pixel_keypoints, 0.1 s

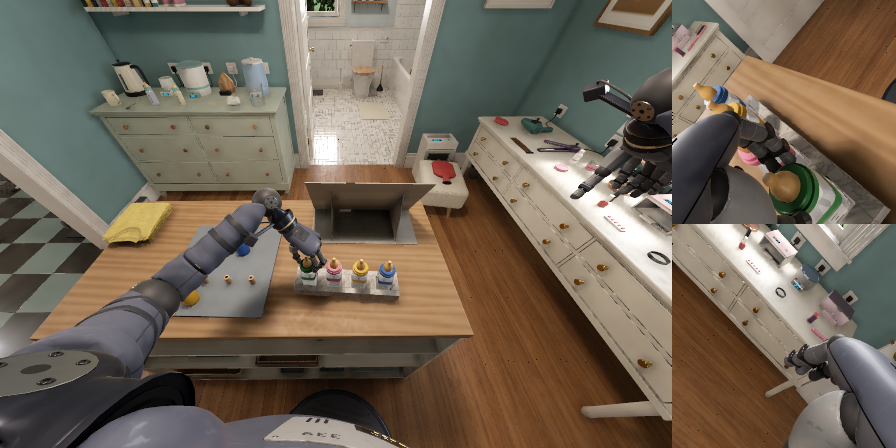R 556 -72 471, 0 68 74, 97 -17 15, 96, tips 15 -12 123, 21 106 124, 4 106 125, -13 107 122, -28 104 102. L -85 119 672, 0 68 74, -91 -30 28, 41, tips 16 -17 124, 24 -74 125, 6 -73 125, -10 -43 55, -22 -42 50. Base. Camera 705, 0 -67 -74

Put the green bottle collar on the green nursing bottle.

R821365500t500500500 L467520503464553500477563502t502488499i498507499m500505499r500500500l501501501 B500500500
